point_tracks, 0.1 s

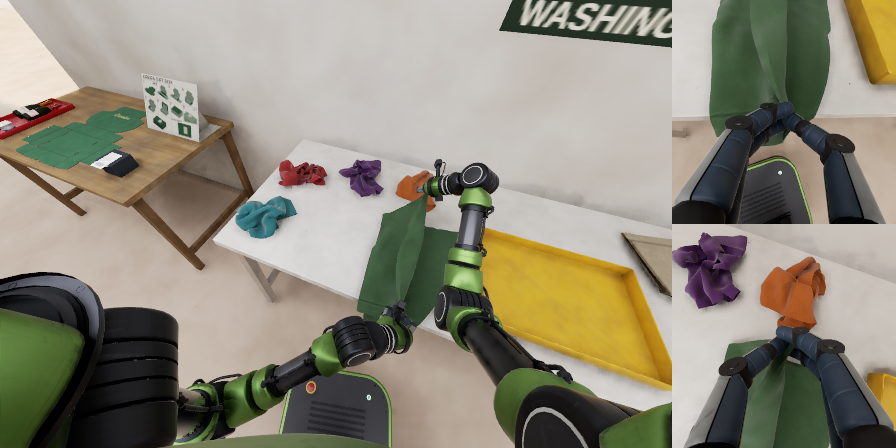R 335 -125 847, 10 -7 99, 99 -9 -11, 0, tips 0 -3 145, 12 0 146, -12 8 147. L 181 258 660, 38 -4 93, 87 36 -34, 0, tips 0 7 145, 12 1 146, -12 -5 146. Base. Head 8 52. Camera 790, 0 -61 -79
0: (437.4, 185.7, 0.727)
1: (423.6, 189.0, 0.848)
2: (429.2, 188.5, 0.845)
3: (0.000, -0.003, 0.145)
4: (0.012, 0.000, 0.146)
5: (-0.012, 0.008, 0.147)
10: (392.0, 333.3, 0.549)
11: (401.7, 314.9, 0.657)
12: (394.9, 311.5, 0.664)
13: (0.000, 0.007, 0.145)
14: (0.012, 0.001, 0.146)
15: (-0.012, -0.005, 0.146)
base: (0.000, 0.000, 0.000)
head: (0.140, 0.907)

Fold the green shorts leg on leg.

0: (445.8, 191.0, 0.732)
1: (430.9, 193.8, 0.853)
2: (436.5, 193.1, 0.850)
3: (0.000, 0.012, 0.137)
4: (0.012, -0.010, 0.141)
5: (-0.012, -0.007, 0.141)
10: (393.1, 334.6, 0.555)
11: (403.1, 316.7, 0.662)
12: (396.5, 313.1, 0.669)
13: (0.000, -0.007, 0.138)
14: (0.012, 0.012, 0.141)
15: (-0.012, 0.007, 0.141)
